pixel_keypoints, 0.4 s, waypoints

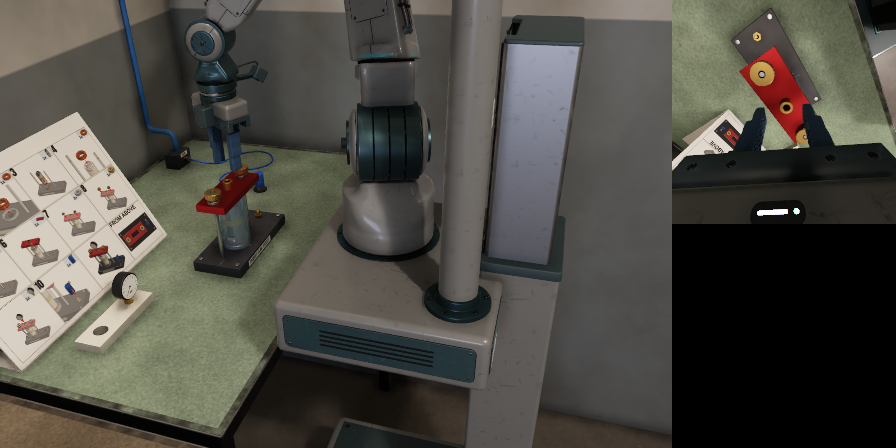R -202 -120 1158, 4 86 51, 69 34 -63, 43. Base. Camera 671, -5 -86 -50

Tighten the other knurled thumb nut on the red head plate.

R369317462361411451395413477 B500500500
